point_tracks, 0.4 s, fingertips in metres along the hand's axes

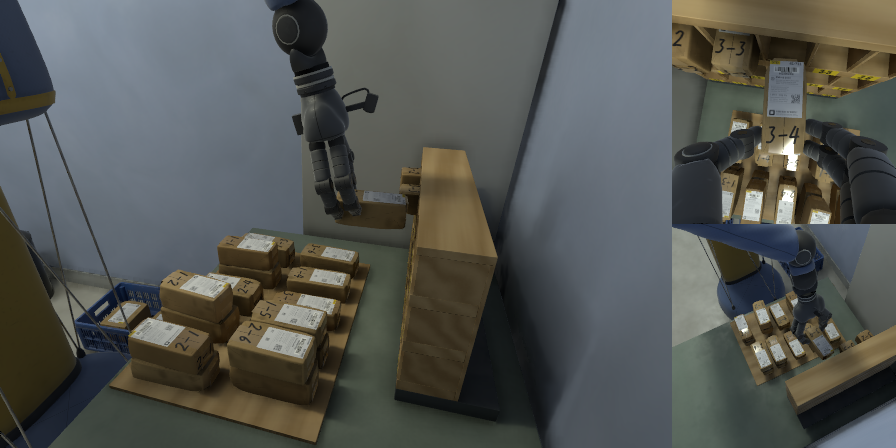R 19 -45 614, 26 87 42, -15 46 -87, 48, tips 0 -37 176, 15 34 178, -15 35 178. Base. Camera 503, 2 -88 -47
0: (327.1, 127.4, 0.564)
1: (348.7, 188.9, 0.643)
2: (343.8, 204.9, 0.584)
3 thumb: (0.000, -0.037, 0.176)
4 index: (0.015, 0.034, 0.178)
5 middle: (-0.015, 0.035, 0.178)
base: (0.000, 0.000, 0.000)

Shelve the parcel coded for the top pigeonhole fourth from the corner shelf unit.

0: (340.5, 128.7, 0.559)
1: (361.6, 191.8, 0.632)
2: (358.7, 204.7, 0.585)
3 thumb: (0.000, -0.019, 0.171)
4 index: (0.015, 0.021, 0.174)
5 middle: (-0.015, 0.021, 0.174)
